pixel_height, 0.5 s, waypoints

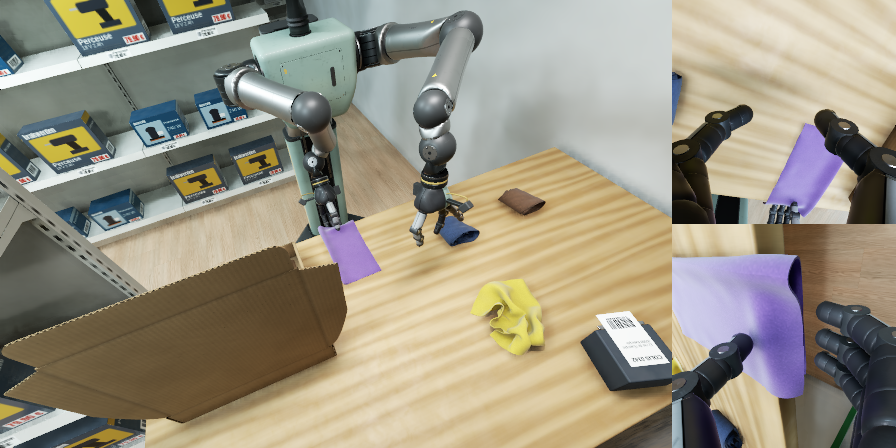R -101 805 710, 23 77 -60, -27 64 72, 50, tips 0 -35 145, 23 33 147, 0 33 147, -23 33 146. L 166 623 491, -2 97 -24, -77 -17 -62, 49, tips 0 34 145, 23 -103 129, 0 -33 147, -23 -103 129. Base. Camera 805, -9 74 66, 99 12 0

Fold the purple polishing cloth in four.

R336227002500500500493t500505500i500495500m500495500r500496500 L428234182500500500501t500500500i500500500m500500500r500501500 B500500500
